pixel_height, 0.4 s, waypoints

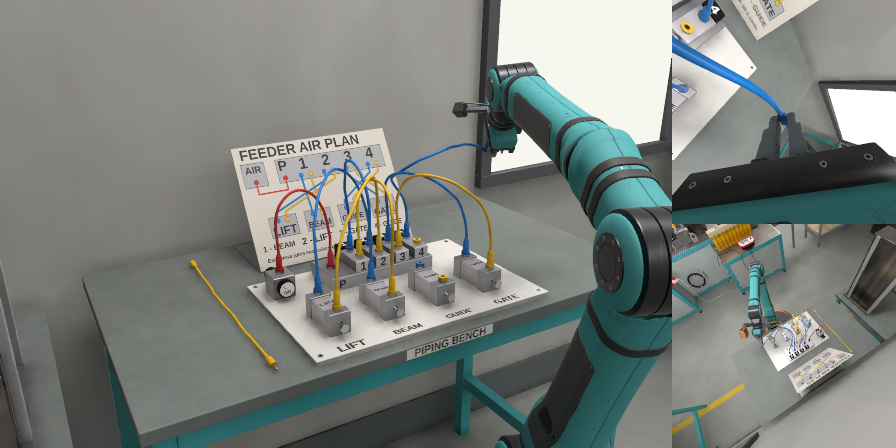R 325 340 1360, 2 69 72, -5 -72 69, 12. Camera 623, -1 35 94, 100 3 0

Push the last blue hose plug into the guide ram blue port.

R454131341503509568489
